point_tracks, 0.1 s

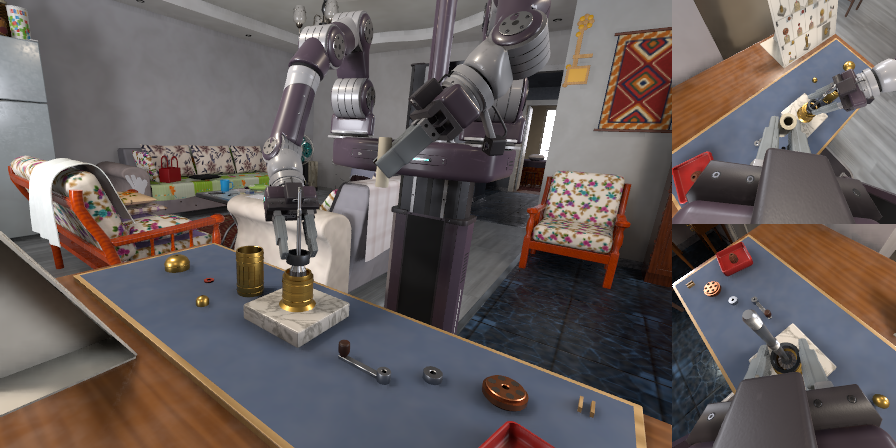R -66 45 610, 20 86 -47, -94 4 -34, 41. L 70 -82 477, -74 66 15, -2 -25 97, 17. Base. Camera 344, 5 -97 -25
0: (288.1, 192.8, 0.666)
1: (314.2, 247.3, 0.620)
2: (280.4, 249.5, 0.600)
10: (454.8, 101.7, 0.459)
11: (383.7, 162.2, 0.494)
12: (388.2, 164.3, 0.459)
base: (0.000, 0.000, 0.000)

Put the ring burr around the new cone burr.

0: (288.1, 198.9, 0.670)
1: (312.4, 253.8, 0.623)
2: (282.0, 256.0, 0.605)
10: (454.7, 102.1, 0.459)
11: (383.9, 162.7, 0.492)
12: (387.8, 164.6, 0.461)
